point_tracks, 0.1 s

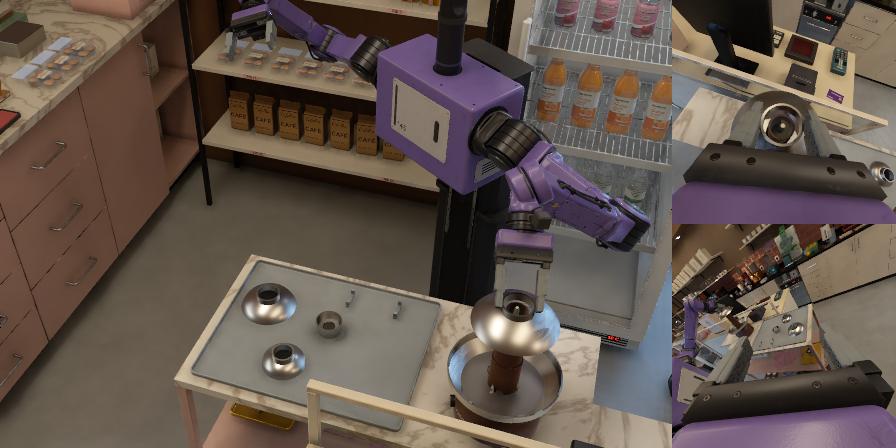R -207 -423 1941, 0 80 -59, -94 20 27, 94. L 315 136 1386, -12 98 -17, -99 -10 13, 58. Camera 1319, 0 -76 -65
0: (252.1, 14.7, 2.012)
1: (270.9, 41.1, 1.925)
2: (227.5, 53.2, 1.956)
10: (523.9, 233.8, 1.407)
11: (495.3, 299.7, 1.391)
12: (541.3, 304.8, 1.382)

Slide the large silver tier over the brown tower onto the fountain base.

0: (252.2, 14.7, 2.012)
1: (270.8, 41.0, 1.926)
2: (227.5, 53.2, 1.957)
10: (521.2, 247.1, 1.428)
11: (495.8, 312.4, 1.412)
12: (535.2, 316.9, 1.404)
